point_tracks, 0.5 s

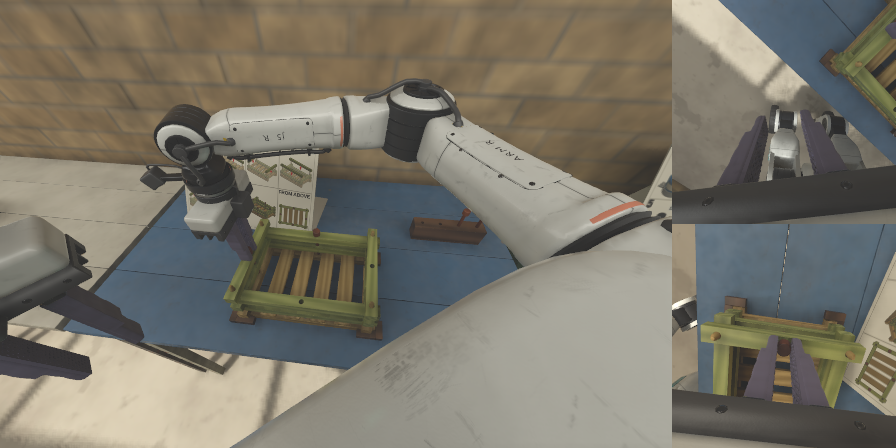R -191 57 485, 0 67 75, 12 -74 66, 16. L -271 146 263, 0 66 75, 72 -52 46, 42. Base. Camera 1332, 0 -67 -75
0: (226.7, 210.2, 0.395)
1: (243.5, 256.5, 0.473)
2: (249.8, 242.7, 0.497)
10: (-15.7, 308.4, 0.173)
11: (134.4, 327.6, 0.277)
12: (71.0, 368.6, 0.249)
base: (0.000, 0.000, 0.000)

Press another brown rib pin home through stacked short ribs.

0: (225.5, 207.9, 0.391)
1: (244.2, 251.8, 0.474)
2: (247.7, 244.1, 0.488)
10: (-15.2, 308.6, 0.174)
11: (134.6, 327.7, 0.278)
12: (71.3, 368.7, 0.249)
